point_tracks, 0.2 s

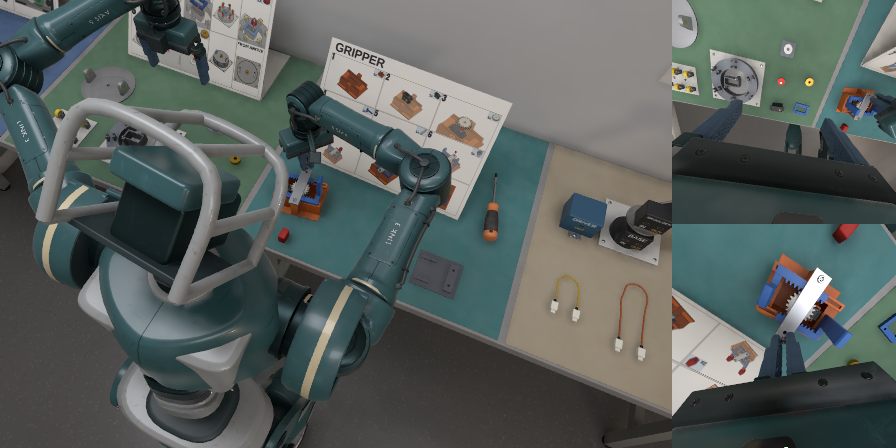R -68 -141 1163, -4 49 87, -89 37 -25, 8. L -325 -321 1030, -5 49 87, 92 36 -15, 110. Base. Camera 1040, 4 -48 -87
0: (305.4, 129.0, 1.058)
1: (311.3, 160.6, 1.166)
2: (300.5, 164.6, 1.159)
10: (163.2, 18.5, 0.925)
11: (205.5, 77.6, 1.020)
12: (150.8, 57.9, 1.040)
base: (0.000, 0.000, 0.000)

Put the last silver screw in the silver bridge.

0: (304.4, 129.3, 1.059)
1: (308.9, 161.2, 1.166)
2: (301.2, 164.2, 1.161)
10: (163.3, 18.5, 0.925)
11: (205.6, 77.7, 1.020)
12: (150.8, 58.0, 1.040)
